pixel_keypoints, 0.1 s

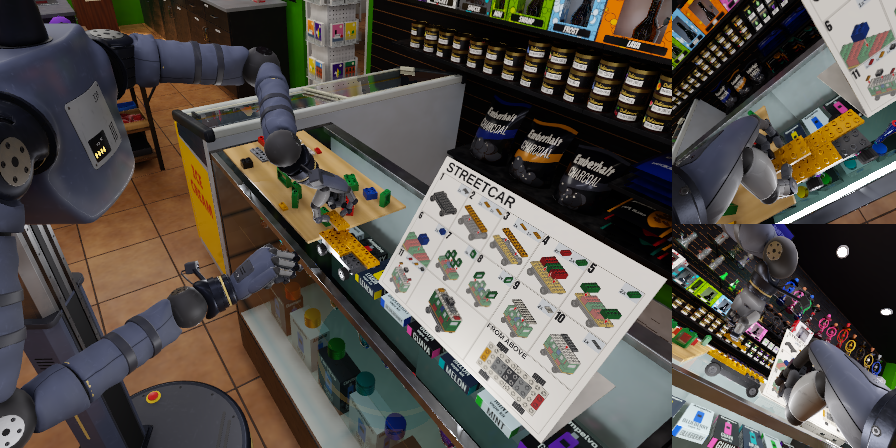R -77 89 915, 77 18 61, 45 -83 -32, 0, tips 21 44 80, 18 47 124, 6 43 74, -10 40 66, -22 39 60. L -4 -9 1044, 2 84 54, -86 29 -42, 15, tips 17 -26 106, 17 -68 108, 6 -44 68, -10 -41 61, -22 -40 55. Base. Camera 674, 0 -82 -58

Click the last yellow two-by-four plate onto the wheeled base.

R407553500t500501500i499501501m500500500r500500500l500500500 L504440461500515464510509462t500499500i500504498m500500500r500500500l500500500 B500500500
